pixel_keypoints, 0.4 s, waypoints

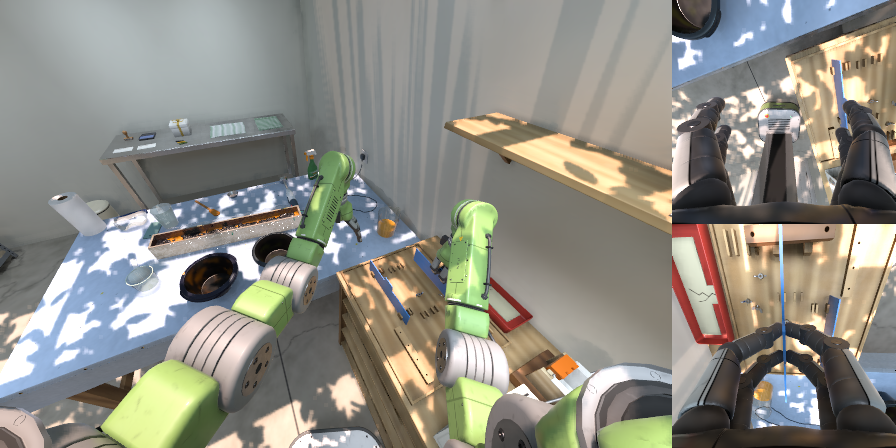R 345 159 710, 8 70 71, -91 34 -23, 0, tips 19 -6 146, 18 7 146, -18 7 146, -18 -6 146. L 3 40 750, 0 73 68, 100 -4 4, 126, tips 18 74 147, 18 -74 147, -18 -74 147, -18 74 147. Base. Camera 838, 0 -73 -69

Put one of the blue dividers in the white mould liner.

R684576368667606386662610387t500515492i500477487m500477487r500525485 L500476501 B500500500
